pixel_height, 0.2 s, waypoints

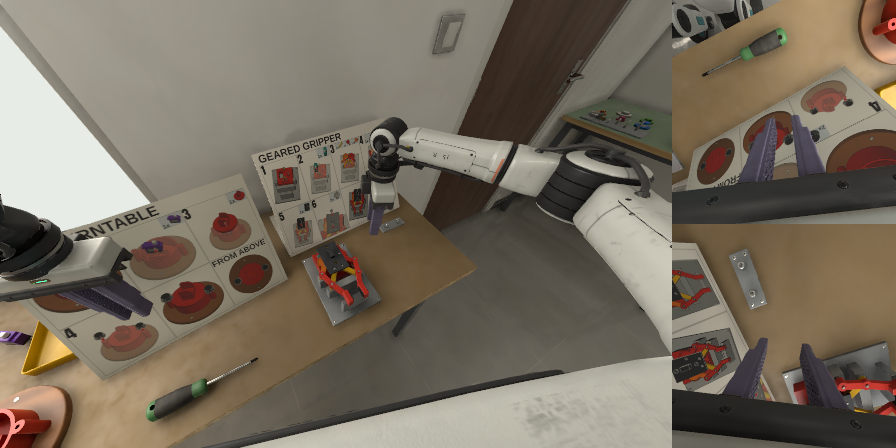R 105 479 424, 0 100 -1, 0 -1 -100, 45. L -357 397 149, 0 100 0, -98 0 -21, 21. Base. Head -10 49. Camera 568, 0 75 66, 100 0 0

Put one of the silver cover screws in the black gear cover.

R383217084501568500500 L133308171499500500500 B499500499 E503500
